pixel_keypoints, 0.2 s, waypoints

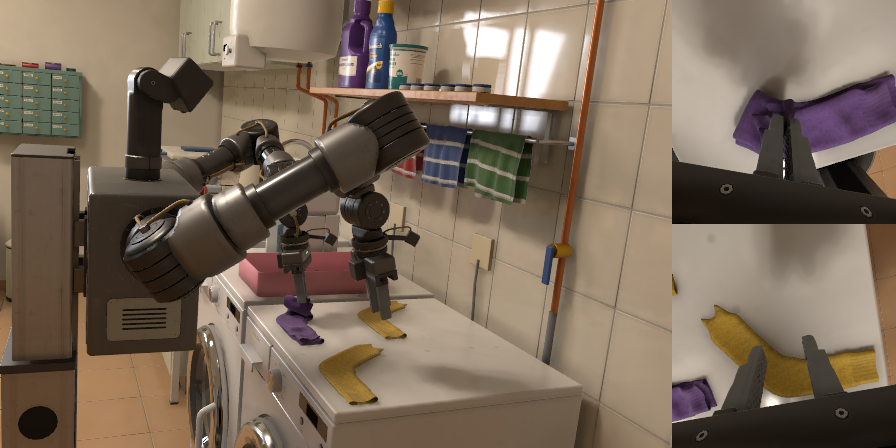R 88 169 1300, 16 95 27, 37 20 -91, 36. L -80 174 1564, 12 98 15, -14 17 -98, 4. Base. Camera 1375, 8 -98 -18

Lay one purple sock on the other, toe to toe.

R534541500537619500549632500 L460559483463635488464631483 B500500499
